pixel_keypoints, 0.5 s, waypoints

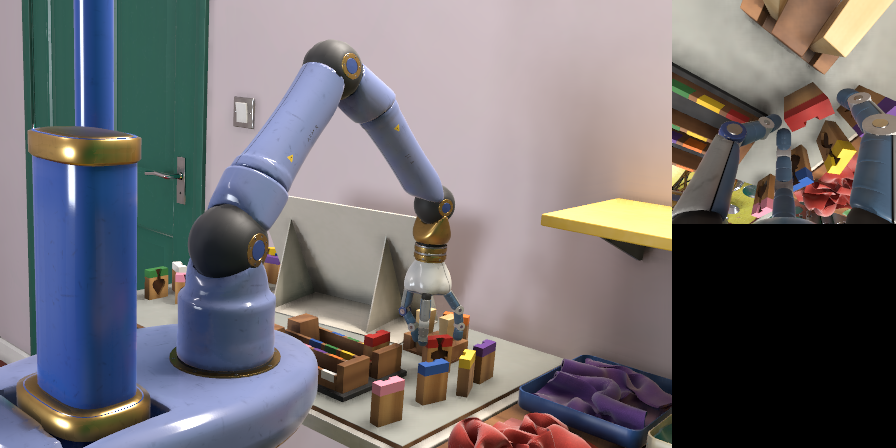R 164 210 1456, -6 98 20, 78 17 -60, 48, tips 0 -12 147, 63 36 147, -10 6 146. Base. Camera 574, 6 -98 -20

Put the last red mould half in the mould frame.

R591579502573664501600677503t500502500i498499500m502499500 B500500500
